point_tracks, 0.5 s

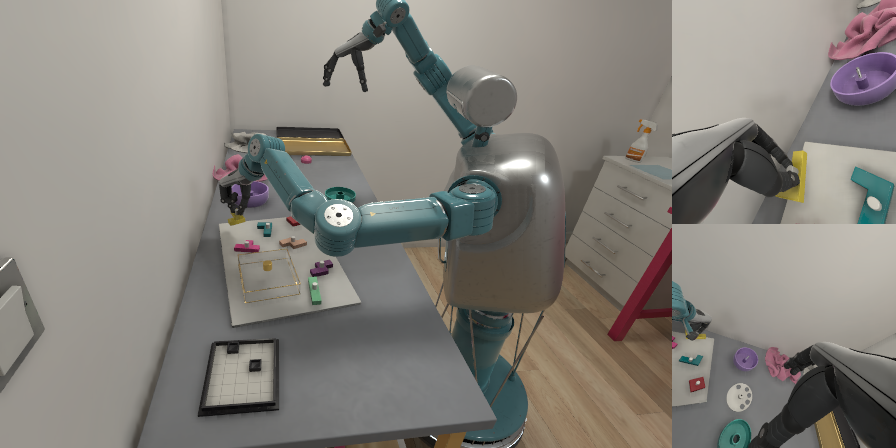R 26 -392 1044, -7 87 50, -91 -26 32, 96, tips 15 -12 123, 21 106 124, 4 106 125. L -274 -40 1023, -8 86 50, 94 23 -25, 0, tips 15 -36 125, 16 -58 126, 6 -44 69. Camera 584, 7 -87 -50
0: (348.0, 36.2, 0.984)
1: (363.6, 86.6, 1.025)
2: (325.8, 80.9, 1.063)
3: (0.015, -0.012, 0.123)
4: (0.021, 0.106, 0.124)
5: (0.004, 0.106, 0.125)
10: (233.0, 167.6, 0.963)
11: (238.9, 209.2, 1.021)
12: (232.5, 207.6, 1.026)
13: (0.015, -0.036, 0.125)
14: (0.016, -0.058, 0.126)
15: (0.006, -0.044, 0.069)

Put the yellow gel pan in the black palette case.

0: (348.0, 36.2, 0.984)
1: (363.6, 86.6, 1.024)
2: (325.7, 80.9, 1.062)
10: (236.6, 183.1, 0.857)
11: (243.1, 227.7, 0.918)
12: (234.9, 227.1, 0.917)
13: (0.016, -0.041, 0.123)
14: (0.017, -0.053, 0.125)
